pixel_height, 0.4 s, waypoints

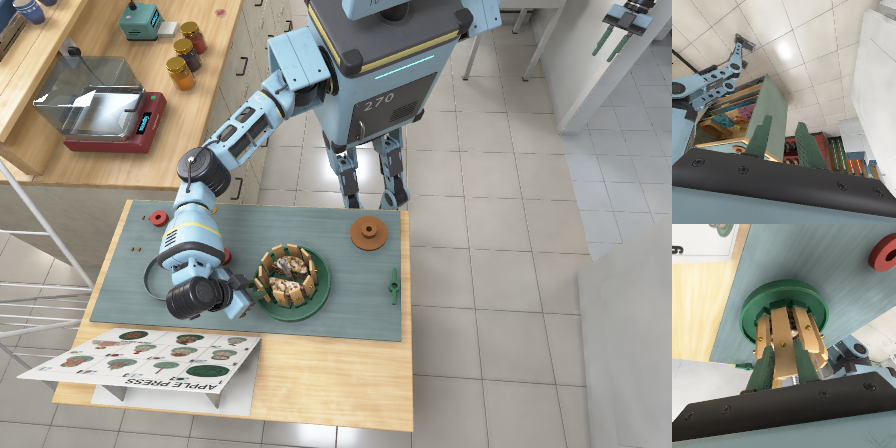R -236 890 277, 38 86 34, -65 -1 76, 27. L 769 802 963, -31 88 -37, 75 -2 -66, 34. Base. Camera 1051, -4 89 45, 100 4 0

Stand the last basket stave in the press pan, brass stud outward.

R256289155501499498473 L602054248 B500500500
